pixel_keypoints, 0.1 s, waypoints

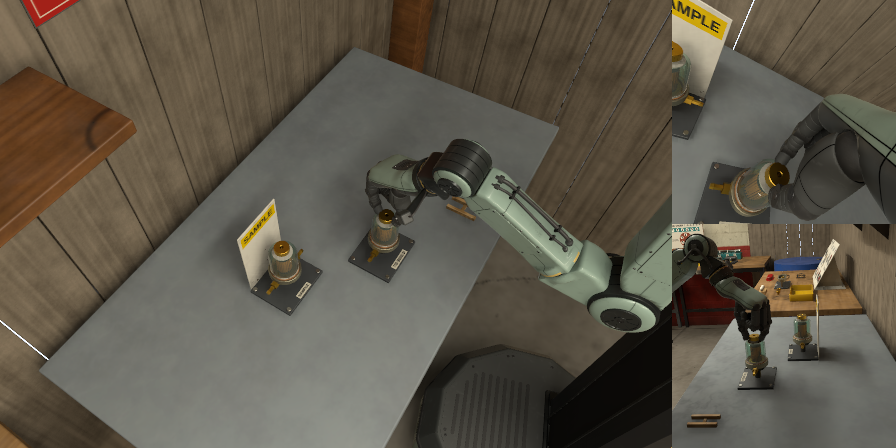R 99 -22 1031, 0 57 82, -61 -65 46, 12, tips 15 33 149, 24 75 150, 9 54 85, -13 51 74. Camera 974, 0 -57 -82

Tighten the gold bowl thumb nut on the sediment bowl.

R555422499553487502546477497t506509498i499492498m500500500r500500499
